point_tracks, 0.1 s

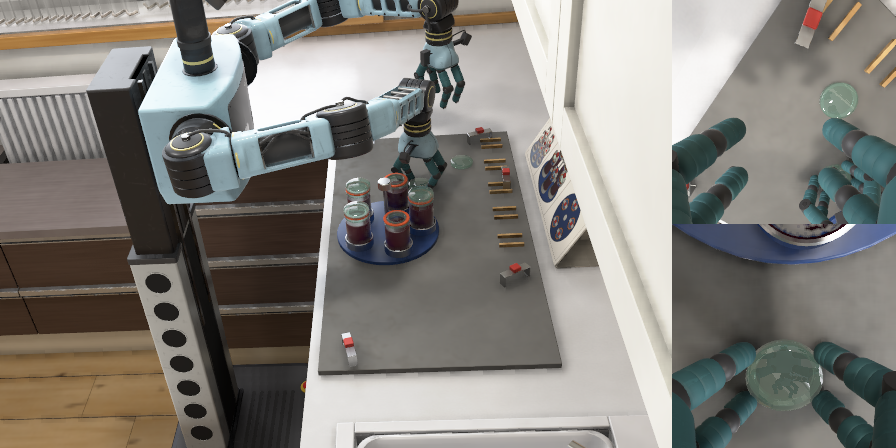R 189 -95 1845, 10 80 60, -90 -18 39, 36, tips 19 -25 131, 19 27 131, -19 27 131, -19 -27 131. L 239 -297 1880, 10 80 59, 57 44 -69, 48, tips 19 32 131, 19 -32 131, -19 -33 131, -19 32 131. Base. Camera 1064, -9 -80 -59
0: (416.8, 135.1, 1.774)
1: (430.4, 182.8, 1.835)
2: (407.1, 178.8, 1.856)
3: (0.019, -0.025, 0.131)
4: (0.019, 0.027, 0.131)
5: (-0.019, 0.027, 0.131)
6: (-0.019, -0.027, 0.131)
10: (438.0, 45.5, 1.809)
11: (448.8, 98.9, 1.856)
12: (429.5, 89.1, 1.903)
13: (0.019, 0.032, 0.131)
14: (0.019, -0.032, 0.131)
15: (-0.019, -0.033, 0.131)
16: (-0.019, 0.032, 0.131)
base: (0.000, 0.000, 0.000)

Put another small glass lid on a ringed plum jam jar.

0: (417.3, 126.2, 1.757)
1: (430.4, 174.5, 1.819)
2: (408.1, 170.8, 1.839)
3: (0.018, -0.024, 0.131)
4: (0.019, 0.024, 0.131)
5: (-0.019, 0.023, 0.130)
6: (-0.019, -0.024, 0.131)
10: (438.0, 45.4, 1.809)
11: (449.0, 98.9, 1.856)
12: (429.5, 89.0, 1.903)
14: (0.019, -0.033, 0.131)
15: (-0.019, -0.032, 0.131)
